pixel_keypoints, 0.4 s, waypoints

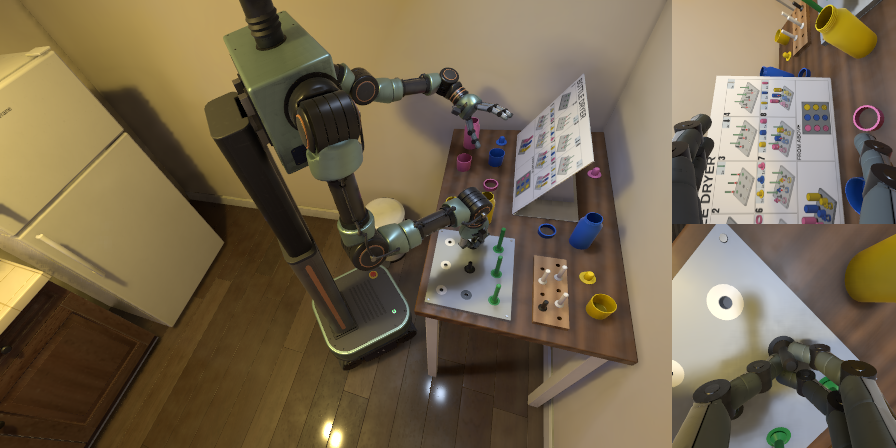R 444 59 1054, 34 48 81, 82 -57 -2, 0, tips 0 -8 144, 12 12 146, -12 -1 143. L 520 -313 1098, 57 79 -22, -25 42 87, 126, tips 0 75 145, 12 -74 147, -12 -74 147. Base. Camera 994, -23 -60 -77

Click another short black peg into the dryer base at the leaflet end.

R635502506633531506638525506t500513495i500477489m500494497 L629322500639380500668337500 B500500500
